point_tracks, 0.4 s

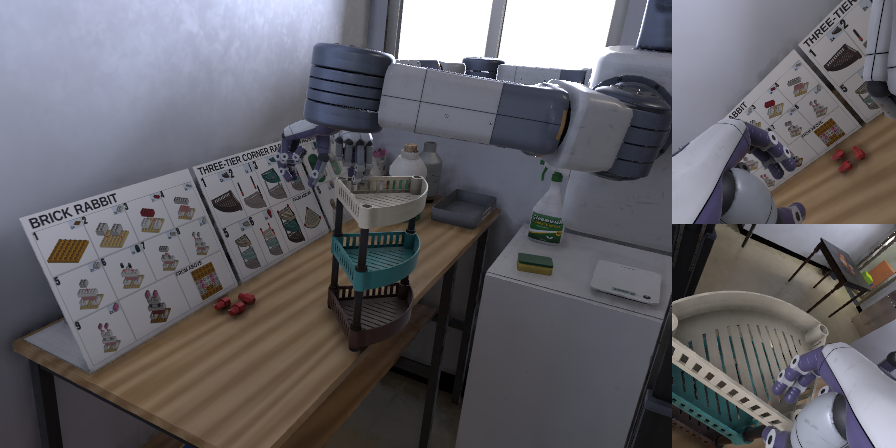R 41 -103 1231, -10 93 34, 28 36 -89, 30, tips 15 24 124, 24 69 125, 6 70 125, -10 40 66, -22 39 60. L -65 -89 1100, -17 94 31, 87 29 -40, 31, tips 15 -24 124, 24 -69 125, 6 -70 125, -10 -40 66, -22 -39 59. Camera 659, 6 -93 -36
0: (360.5, 118.0, 1.190)
1: (350.5, 171.2, 1.253)
2: (358.0, 177.9, 1.209)
3: (0.015, 0.024, 0.124)
4: (0.024, 0.069, 0.125)
5: (0.006, 0.070, 0.125)
6: (-0.010, 0.040, 0.066)
7: (-0.022, 0.039, 0.060)
10: (310.7, 113.1, 1.063)
11: (312.2, 179.6, 1.090)
12: (289.5, 172.7, 1.110)
13: (0.015, -0.024, 0.124)
14: (0.024, -0.069, 0.125)
15: (0.006, -0.070, 0.125)
16: (-0.010, -0.040, 0.066)
17: (-0.022, -0.039, 0.059)

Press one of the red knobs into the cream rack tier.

0: (377.1, 85.2, 1.140)
1: (361.0, 139.2, 1.211)
2: (370.2, 147.6, 1.169)
7: (-0.021, 0.039, 0.060)
10: (258.2, 111.8, 1.053)
11: (257.9, 179.0, 1.079)
12: (235.8, 171.1, 1.098)
13: (0.015, -0.023, 0.125)
16: (-0.010, -0.040, 0.065)
17: (-0.021, -0.039, 0.059)
